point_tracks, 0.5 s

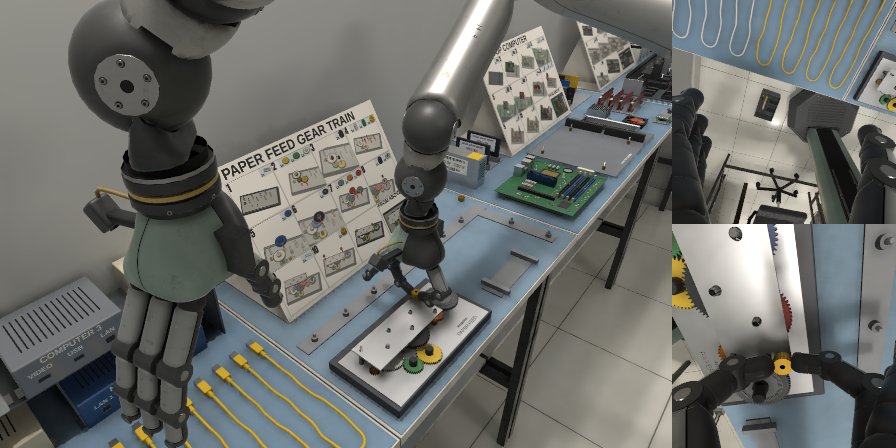R 136 125 836, 5 84 55, -66 -38 65, 11, tips 0 -17 128, 23 94 137, 0 12 131, -23 95 136. L -99 104 410, 5 83 55, 49 -50 71, 126, tips 0 76 145, 23 -74 147, 0 -74 147, -23 -74 147. Base. Camera 1426, -5 -83 -55
0: (416.7, 238.3, 0.771)
1: (421.0, 299.8, 0.826)
2: (407.1, 291.1, 0.846)
3: (0.000, -0.017, 0.128)
4: (0.023, 0.094, 0.137)
5: (0.000, 0.012, 0.131)
6: (-0.023, 0.095, 0.136)
10: (186.0, 228.1, 0.344)
11: (268.8, 293.7, 0.462)
12: (151.6, 413.4, 0.358)
13: (0.000, 0.076, 0.145)
14: (0.023, -0.074, 0.147)
15: (0.000, -0.074, 0.147)
16: (-0.023, -0.074, 0.147)
base: (0.000, 0.000, 0.000)

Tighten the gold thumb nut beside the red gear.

0: (417.9, 237.6, 0.772)
1: (415.6, 298.7, 0.829)
2: (414.9, 290.9, 0.846)
3: (0.000, -0.014, 0.127)
4: (0.023, 0.086, 0.141)
5: (0.000, 0.008, 0.128)
6: (-0.023, 0.094, 0.137)
10: (186.2, 228.0, 0.344)
11: (268.9, 293.7, 0.462)
12: (151.6, 413.4, 0.358)
